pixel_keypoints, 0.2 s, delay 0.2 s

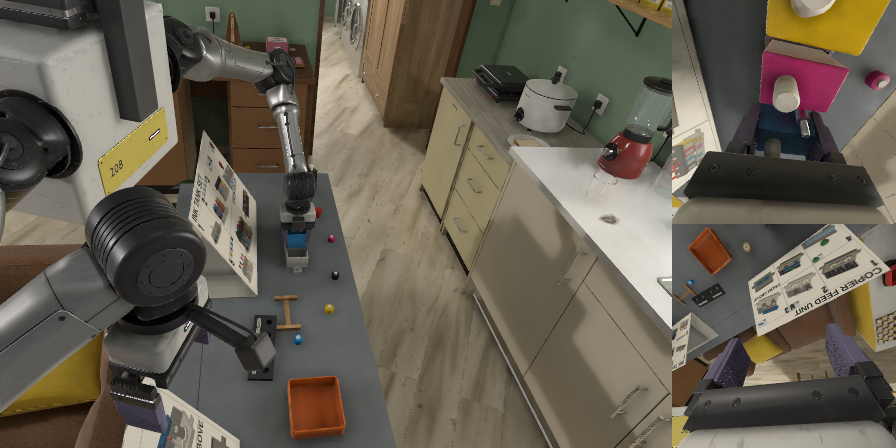R -169 152 475, -10 78 62, -19 60 -78, 94. L -115 35 1333, -10 78 62, 98 -2 18, 52. Base. Camera 1791, 10 -78 -62

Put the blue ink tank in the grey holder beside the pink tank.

L461468501470517501449518502 B500500500
